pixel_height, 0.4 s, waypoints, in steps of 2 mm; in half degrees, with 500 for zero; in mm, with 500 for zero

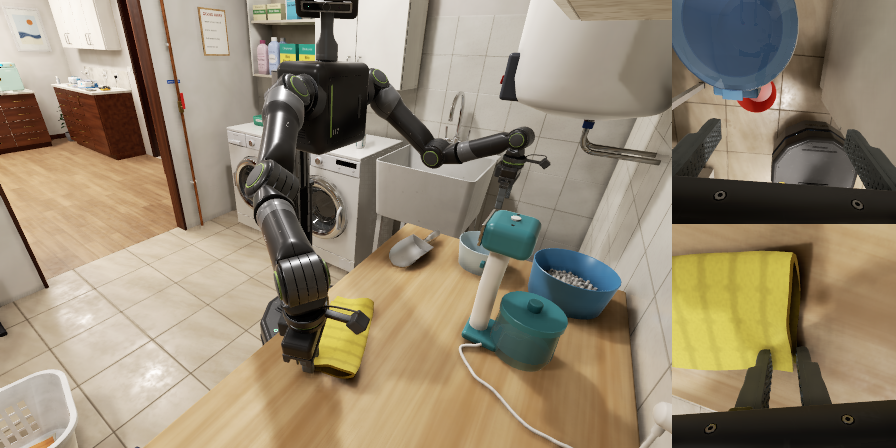R -32 499 419, 4 99 16, -23 17 -96, 21. L 584 441 1044, 0 100 0, -58 0 -81, 110. Camera 1416, 1 47 88, 100 -3 0

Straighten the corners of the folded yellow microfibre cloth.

R309360456500501500494 L502199487
